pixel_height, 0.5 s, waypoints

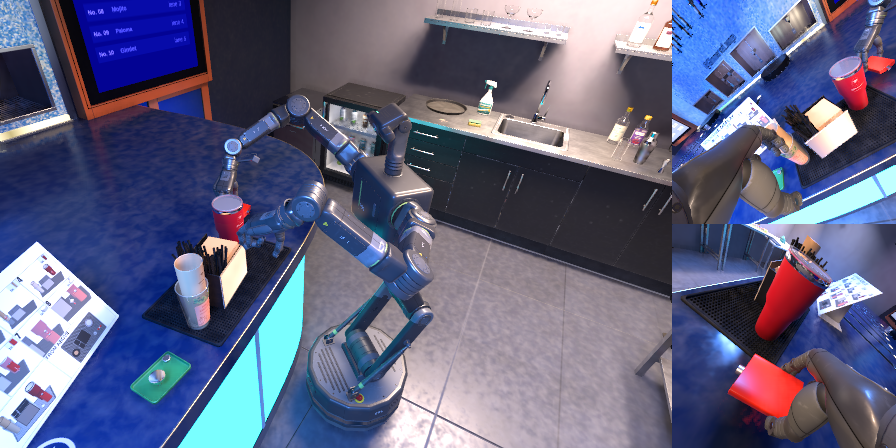R -351 872 1279, 5 100 -3, -23 -2 -97, 66, tips 15 10 124, 23 92 128, 6 89 125, -10 42 56, -22 42 51. L -142 647 764, -11 99 2, 95 11 -27, 59, tips 15 -11 124, 24 -83 126, 6 -86 125, -10 -40 66, -21 -39 60. Base. Camera 948, 4 59 81, 100 -7 0

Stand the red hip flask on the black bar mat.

R247195152479512461486t500519498i500499500m500487498r500500500l500500500 L274215311505512519484t501489499i500509500m500512500r500499499l500500499 B500500500
